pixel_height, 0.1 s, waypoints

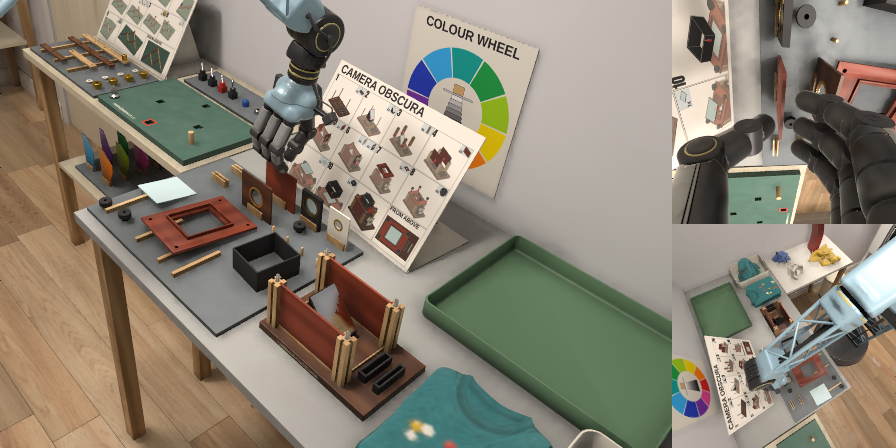R -50 634 1098, -17 99 3, -70 -10 -70, 18, tips 0 -22 176, 30 20 178, 0 20 178, -30 20 178. Camera 768, 6 59 81, 100 -10 0

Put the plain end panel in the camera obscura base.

R280170096500501500499t500500500m500500500r500501500
